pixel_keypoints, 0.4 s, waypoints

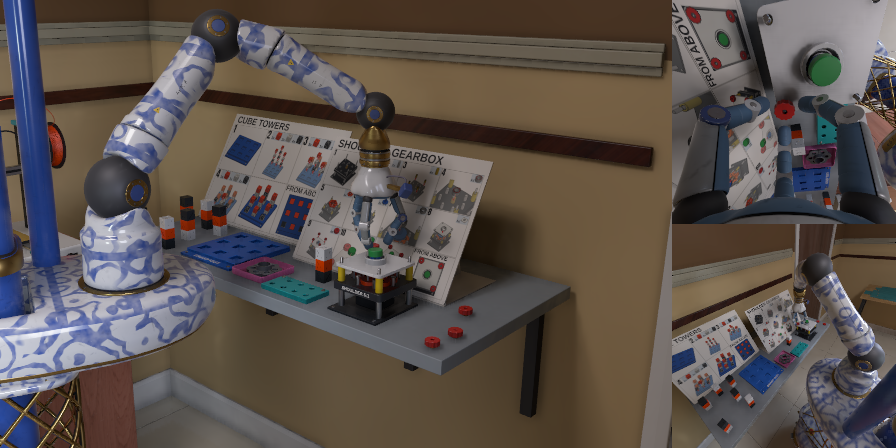R 74 29 1541, 0 96 28, -99 4 -14, 39, tips 0 -27 146, 24 13 146, -23 14 147. Base. Camera 583, 0 -96 -28

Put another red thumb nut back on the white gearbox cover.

R548412460559499474537509449t500500500i500500500m500500500
